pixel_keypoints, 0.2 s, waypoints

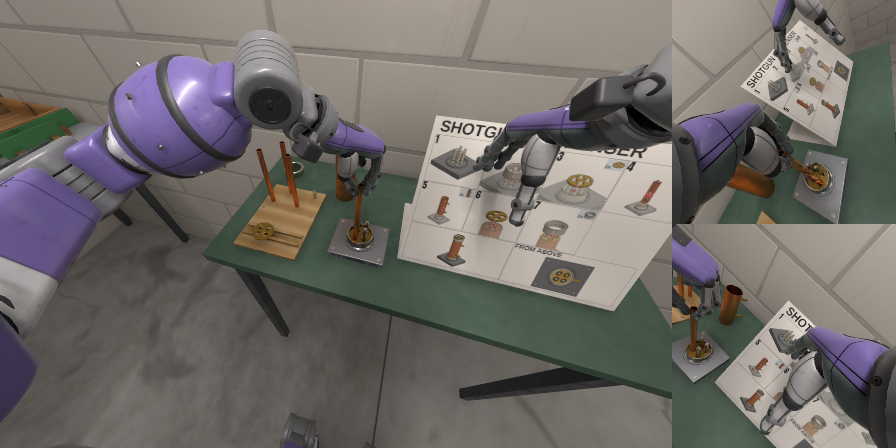R 240 -54 331, 0 65 76, 3 -76 65, 96, tips 15 -12 123, 21 106 124, 4 106 125, -13 107 122. L 45 -64 405, 9 60 79, -88 42 -22, 4, tips 13 -36 124, 23 -53 124, 6 -56 125, -10 -43 56. Head 17 50. Camera 450, 0 -65 -76

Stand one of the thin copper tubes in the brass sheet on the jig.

Rt500500500 L524351499519448501528443498t499493498i500501500m500508496r500501500
